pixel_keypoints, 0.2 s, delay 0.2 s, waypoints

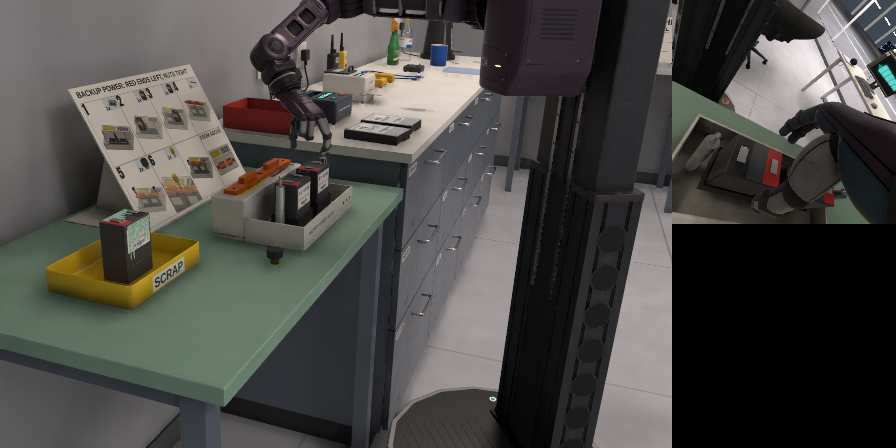R -55 -157 1357, -4 94 35, 81 23 -54, 66, tips 13 0 104, 20 78 105, 5 78 105, -8 34 55, -18 33 49. Base. Camera 484, 4 -93 -35

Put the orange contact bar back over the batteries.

R463278488457361502467376475t500500500i500501500m500500500r500500501l501500500 B500499500
